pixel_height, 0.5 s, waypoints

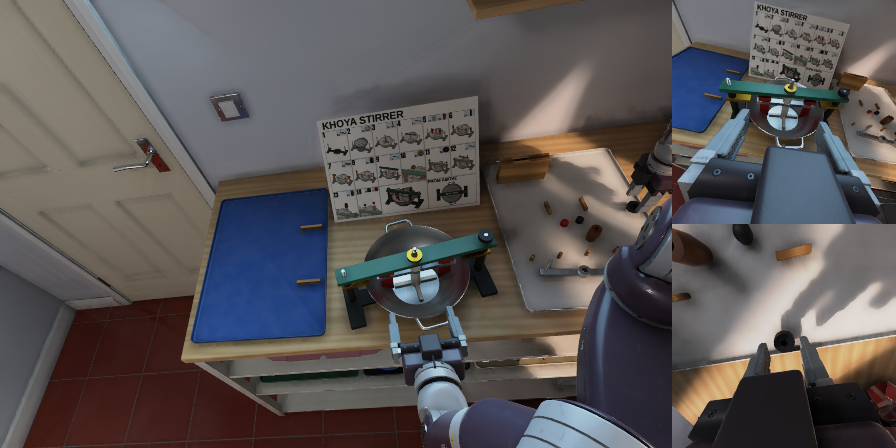R 620 890 626, 0 100 0, -1 0 100, 43. L 35 708 279, -5 40 92, 100 0 5, 94. Base. Camera 937, -14 80 58, 98 18 0

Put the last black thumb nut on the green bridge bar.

R633205019500500500500 L421318229 B500500500
